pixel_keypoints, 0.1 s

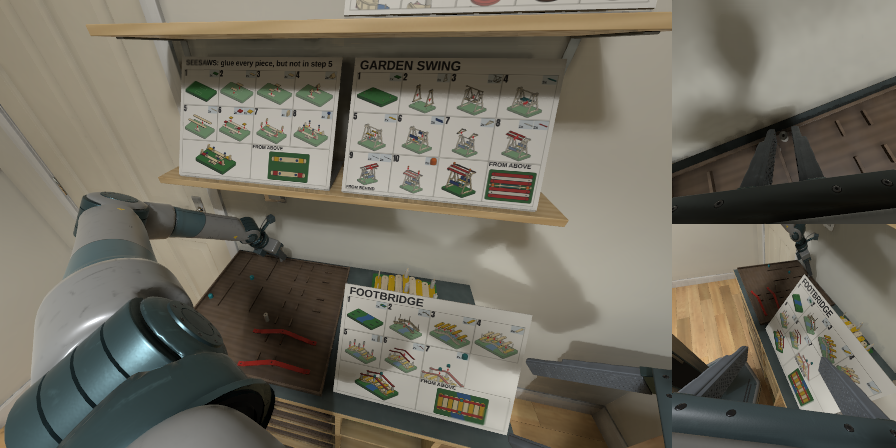R 273 249 335, -53 30 79, 66 -44 61, 113. L -234 133 1011, 22 43 87, 90 26 -35, 25. Base. Head 42 36. Camera 743, 0 -81 -59

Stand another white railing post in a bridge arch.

R834818500 L430531499447547501440544497 B500500500
